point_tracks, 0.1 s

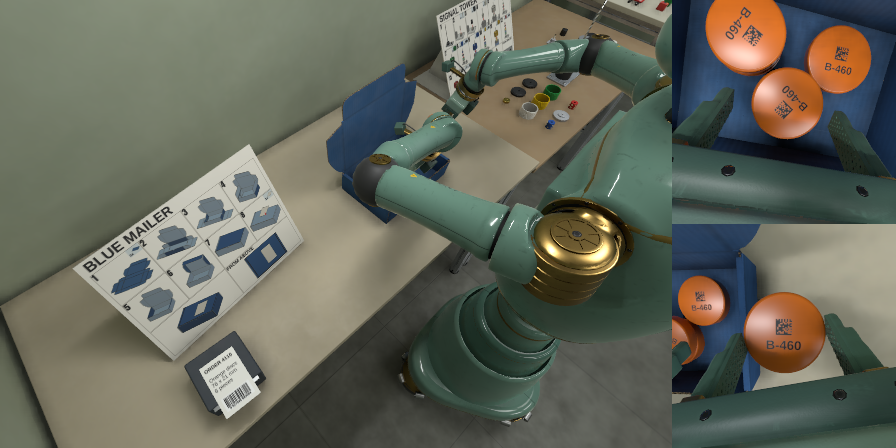R 312 -308 1091, -29 36 89, 56 -69 46, 75. L 195 -150 1053, -25 31 92, 72 -57 39, 91. Base. Camera 868, 1 -55 -83
0: (464.9, 91.1, 0.985)
1: (433.5, 127.7, 1.070)
2: (447.4, 109.8, 1.113)
10: (423.1, 149.7, 0.943)
11: (415.9, 160.5, 1.075)
12: (390.6, 180.7, 1.032)
base: (0.000, 0.000, 0.000)

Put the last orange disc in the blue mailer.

0: (447.9, 101.1, 0.975)
1: (418.2, 134.7, 1.066)
2: (432.6, 119.9, 1.101)
10: (417.1, 146.2, 0.906)
11: (413.6, 156.3, 1.041)
12: (381.4, 179.8, 0.993)
